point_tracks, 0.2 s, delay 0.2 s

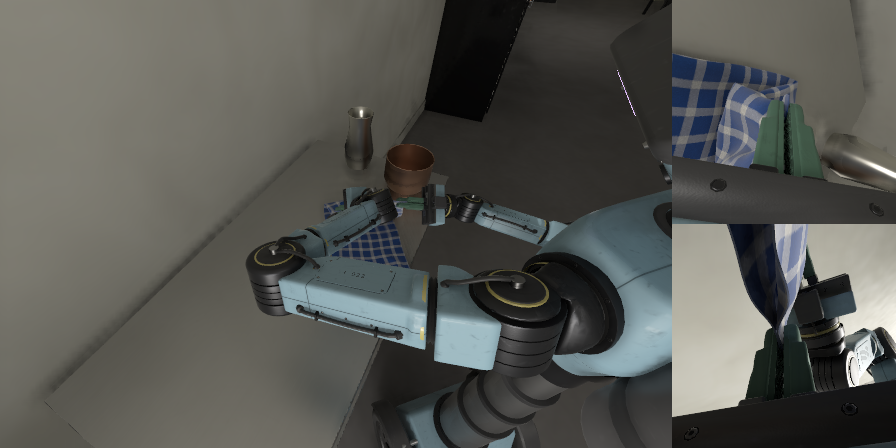R 183 -60 840, -98 -6 -20, -3 99 -13, 3. L 12 -38 871, -41 1 91, -9 -100 -3, 3. Camera 743, -1 -68 -73
0: (439.3, 204.7, 0.864)
1: (400.5, 197.6, 0.841)
2: (400.5, 205.6, 0.838)
10: (359.5, 207.9, 0.762)
11: (338.9, 206.1, 0.871)
12: (339.6, 214.1, 0.872)

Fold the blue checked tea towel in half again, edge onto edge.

0: (437.6, 191.1, 0.852)
1: (398.1, 182.2, 0.832)
2: (397.9, 189.1, 0.828)
10: (356.6, 192.0, 0.746)
11: (336.1, 192.6, 0.855)
12: (336.7, 199.6, 0.856)
